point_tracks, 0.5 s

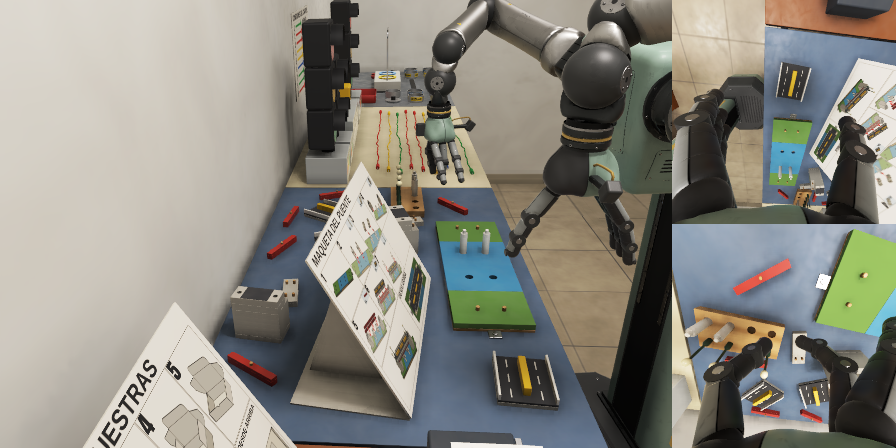R 263 -138 1461, 4 91 42, 22 40 -89, 26, tips 0 -23 144, 23 103 129, 0 21 146, -23 103 129. L 324 31 778, 3 90 43, -100 0 7, 126, tips 0 76 145, 23 -74 147, 0 -74 147, -23 -74 147. Base. Camera 636, -3 -90 -43
0: (437.3, 125.2, 1.411)
1: (432.1, 167.4, 1.482)
2: (438.8, 173.0, 1.441)
3: (0.000, -0.023, 0.144)
4: (0.023, 0.103, 0.129)
5: (0.000, 0.021, 0.146)
6: (-0.023, 0.103, 0.129)
10: (580.6, 163.7, 0.727)
11: (513.8, 245.5, 0.783)
12: (621.4, 245.4, 0.773)
13: (0.000, 0.076, 0.145)
14: (0.023, -0.074, 0.147)
15: (0.000, -0.074, 0.147)
16: (-0.023, -0.074, 0.147)
base: (0.000, 0.000, 0.000)

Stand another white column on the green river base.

0: (422.0, 119.1, 1.484)
1: (416.3, 159.6, 1.555)
2: (425.2, 164.5, 1.516)
4: (0.023, 0.102, 0.129)
6: (-0.023, 0.102, 0.129)
10: (580.4, 163.9, 0.727)
11: (513.7, 245.7, 0.783)
12: (621.3, 245.5, 0.773)
